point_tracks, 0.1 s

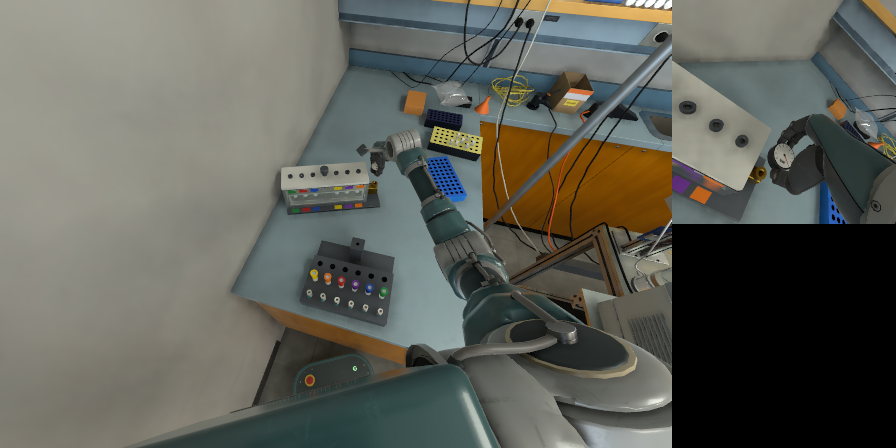R 142 -196 845, -2 49 87, -11 -87 49, 34, tips 15 23 124, 24 72 125, 6 72 125, -11 43 56, -22 42 51. Base. Head -13 58. Camera 737, 0 -53 -85
0: (382.5, 139.6, 0.741)
1: (377.3, 172.8, 0.832)
2: (374.3, 161.1, 0.858)
3: (0.015, 0.023, 0.124)
4: (0.024, 0.072, 0.125)
5: (0.006, 0.072, 0.125)
6: (-0.011, 0.043, 0.056)
7: (-0.022, 0.042, 0.051)
base: (0.000, 0.000, 0.000)
head: (-0.221, 1.012)

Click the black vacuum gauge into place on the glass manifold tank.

0: (381.8, 142.3, 0.749)
1: (376.4, 173.1, 0.844)
2: (374.3, 164.6, 0.863)
3: (0.017, 0.045, 0.118)
4: (0.023, 0.061, 0.123)
5: (0.006, 0.061, 0.122)
7: (-0.021, 0.041, 0.051)
head: (-0.222, 1.012)
